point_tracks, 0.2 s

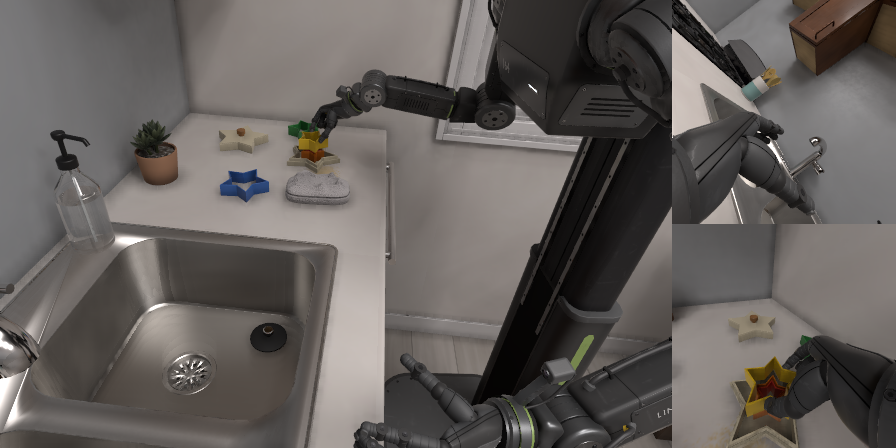R -52 -239 1174, -50 83 26, -51 -52 69, 25, tips 13 13 104, 12 65 105, 5 38 53, -9 35 47, -18 35 43. L 56 175 450, -84 -47 28, 50 -45 74, 81, tips 13 10 103, 18 -89 104, 3 -89 105, -11 -90 102, -24 -88 86. Base. Camera 1472, 5 -82 -58
0: (338.0, 93.6, 1.143)
1: (319.8, 137.3, 1.158)
2: (311.7, 130.9, 1.190)
3: (0.013, 0.013, 0.104)
4: (0.012, 0.065, 0.105)
5: (0.005, 0.038, 0.053)
6: (-0.009, 0.035, 0.047)
7: (-0.018, 0.035, 0.043)
10: (499.6, 466.6, 0.416)
11: (407.9, 360.3, 0.487)
12: (367.6, 433.0, 0.412)
13: (0.013, 0.010, 0.103)
14: (0.018, -0.089, 0.104)
15: (0.003, -0.089, 0.105)
16: (-0.011, -0.090, 0.102)
17: (-0.024, -0.088, 0.086)
base: (0.000, 0.000, 0.000)

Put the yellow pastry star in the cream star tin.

0: (338.9, 95.9, 1.146)
1: (318.4, 137.8, 1.166)
2: (313.1, 133.5, 1.186)
3: (0.014, 0.029, 0.102)
4: (0.014, 0.050, 0.102)
7: (-0.018, 0.034, 0.043)
10: (499.8, 466.7, 0.416)
11: (408.1, 360.3, 0.487)
12: (367.7, 433.0, 0.412)
